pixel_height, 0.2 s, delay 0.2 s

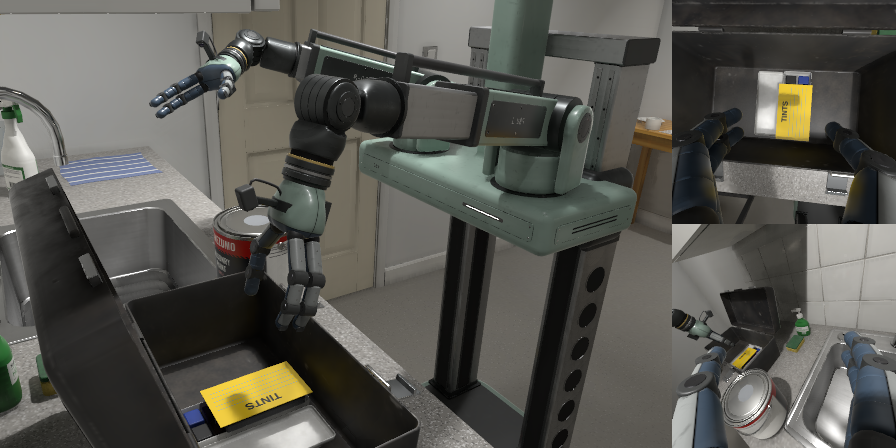R -259 184 1004, -30 29 -91, -89 25 38, 126, tips 0 -75 146, 12 74 147, -12 74 147. L -73 346 585, -27 93 -27, -54 9 84, 92, tips 0 55 146, 12 -54 147, -12 -54 147. Camera 523, 1 39 92, 100 -1 0

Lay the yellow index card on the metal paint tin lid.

R190099339 L251357095521500481479t500485500i500512500m500512500
